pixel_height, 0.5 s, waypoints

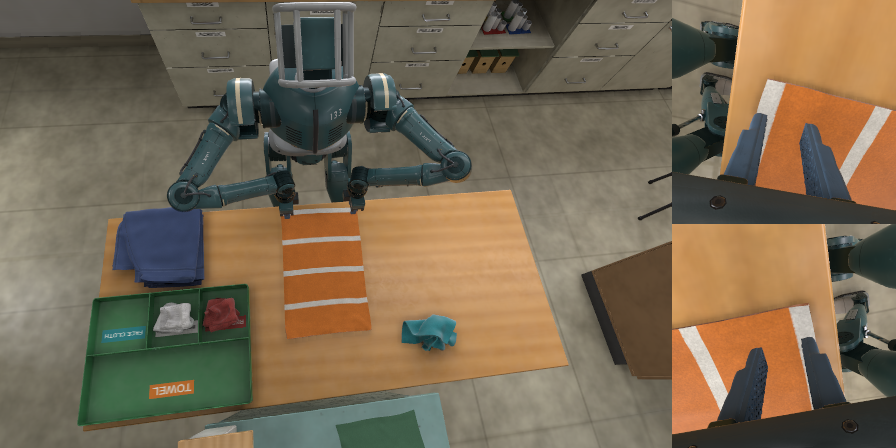R -81 1260 569, 1 100 -4, -13 4 99, 30. L 165 1260 597, 0 100 -4, 13 -4 -99, 30. Base. Camera 1323, 7 92 38, 100 -8 0

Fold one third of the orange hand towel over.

R283210031495501500500 L351207031495501499500 B500500500
